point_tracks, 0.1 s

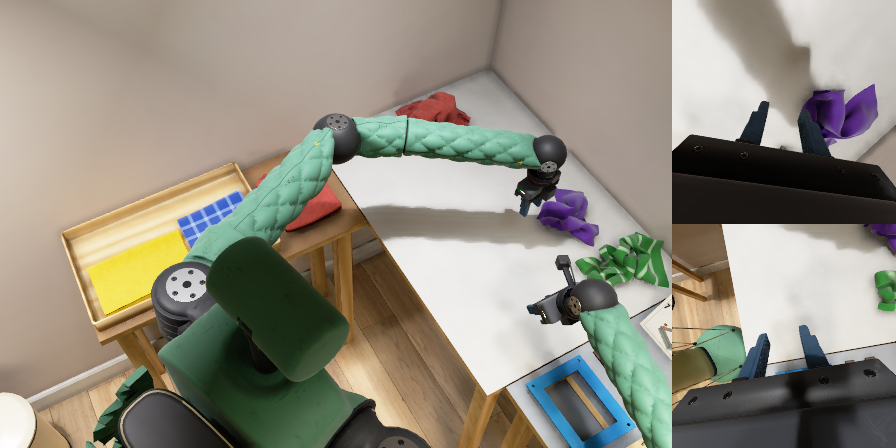R 455 178 1576, -20 14 97, 88 -40 24, 40. L 505 -46 1847, 3 58 82, 79 -52 34, 40. Base. Camera 1620, -4 -57 -82
0: (568.7, 301.5, 1.460)
1: (529.4, 309.2, 1.569)
2: (551.4, 297.6, 1.584)
10: (539.0, 176.3, 1.749)
11: (537.6, 199.5, 1.857)
12: (521.5, 211.3, 1.837)
base: (0.000, 0.000, 0.000)

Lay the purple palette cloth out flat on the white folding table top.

0: (568.9, 301.7, 1.460)
1: (529.5, 309.2, 1.569)
2: (551.5, 297.7, 1.584)
10: (541.8, 176.8, 1.753)
11: (540.7, 199.7, 1.861)
12: (524.5, 211.5, 1.841)
